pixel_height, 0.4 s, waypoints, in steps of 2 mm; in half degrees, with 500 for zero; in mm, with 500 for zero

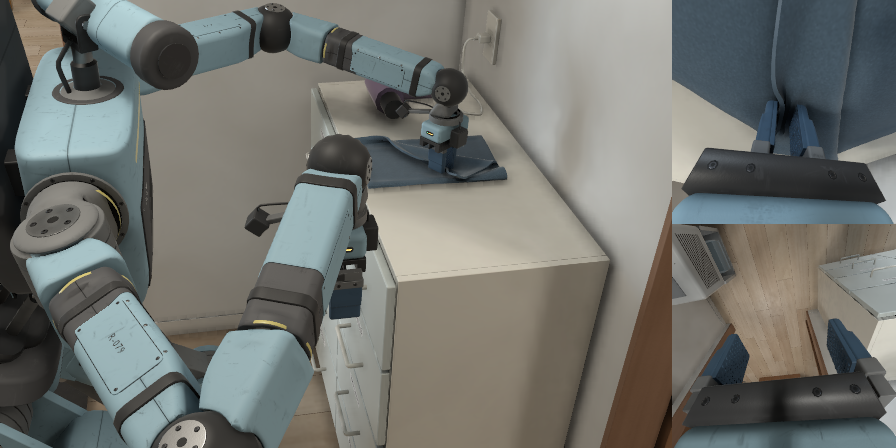R 12 647 838, 0 100 0, -18 0 98, 94. L 238 844 1515, 0 100 0, 72 0 70, 19. Camera 1729, 1 55 83, 100 -2 0

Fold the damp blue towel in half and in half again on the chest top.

R336282541 L444160443500500500486
